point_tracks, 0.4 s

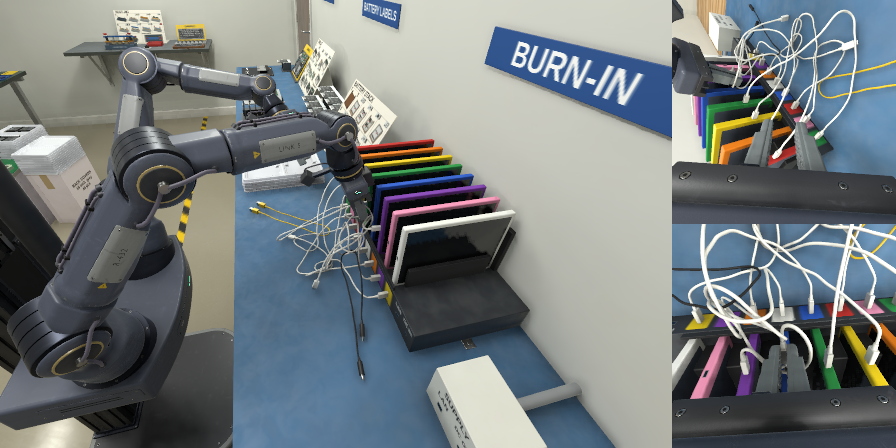R 62 -26 737, 29 68 67, -24 -63 74, 6. L -90 -184 857, 51 86 -6, -41 31 86, 24. Base. Camera 607, 1 -77 -64
0: (347.9, 172.5, 0.657)
1: (362.5, 215.5, 0.728)
2: (359.2, 209.0, 0.747)
10: (281.1, 120.8, 0.865)
11: (300.1, 160.8, 0.876)
12: (305.2, 153.1, 0.839)
base: (0.000, 0.000, 0.000)

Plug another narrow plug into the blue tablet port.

0: (343.3, 169.6, 0.652)
1: (358.2, 213.7, 0.722)
2: (356.0, 207.8, 0.739)
